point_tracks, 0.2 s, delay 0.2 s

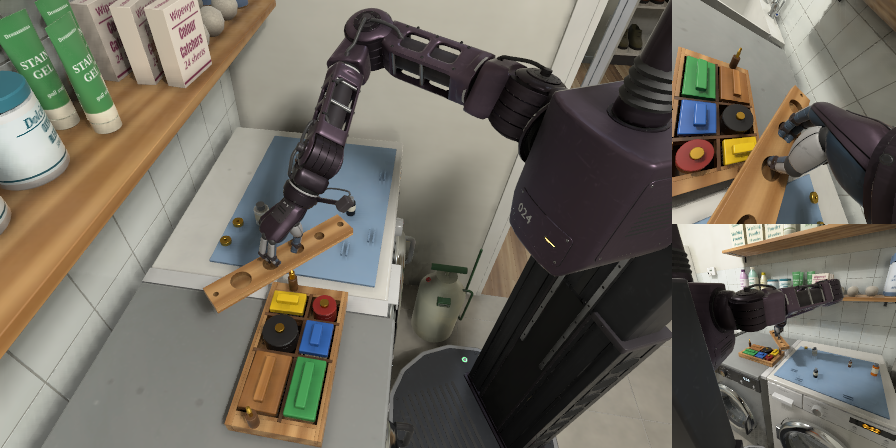R -96 58 771, -1 68 73, -79 44 -42, 24, tips 13 21 104, 20 57 105, 6 57 105, -8 36 47, -18 35 43. Base. Camera 1603, -1 -69 -72
0: (277.8, 208.5, 0.684)
1: (293.6, 248.3, 0.781)
2: (273.9, 259.3, 0.762)
3: (0.013, 0.021, 0.104)
4: (0.020, 0.057, 0.105)
5: (0.006, 0.057, 0.105)
6: (-0.008, 0.036, 0.047)
7: (-0.018, 0.035, 0.043)
base: (0.000, 0.000, 0.000)

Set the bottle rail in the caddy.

0: (269.8, 226.4, 0.641)
1: (282.2, 267.4, 0.736)
2: (271.8, 278.2, 0.719)
3: (0.015, 0.041, 0.098)
4: (0.019, 0.046, 0.102)
5: (0.005, 0.047, 0.101)
